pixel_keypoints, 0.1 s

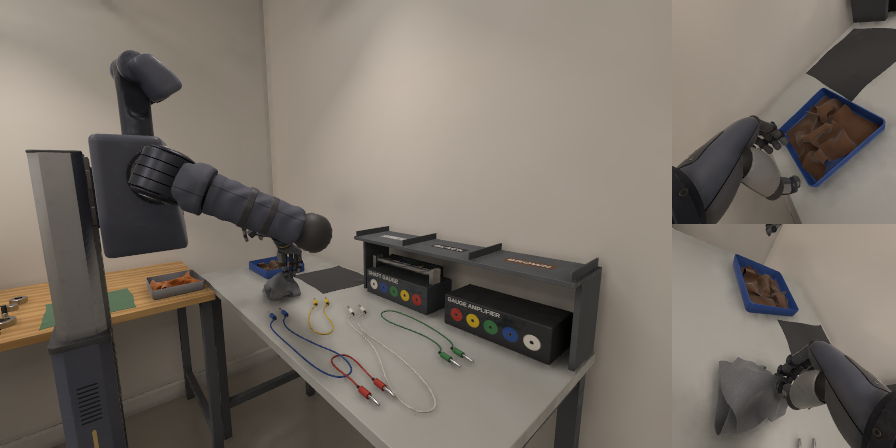R -182 183 1157, 2 99 15, 15 -15 98, 0, tips 15 45 121, 23 55 126, 4 53 124, -13 48 122, -28 50 109. L -383 66 1473, 3 99 15, -89 9 -45, 50, tips 15 -14 125, 21 -79 125, 4 -79 125, -12 -80 122, -28 -82 109. Base. Camera 432, -2 -99 -15

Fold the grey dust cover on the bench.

R451525489452574489454572489t503520491i497483492m501493497r500500500l500499500 L416482500t500500500r500500500l500500500 B500500500
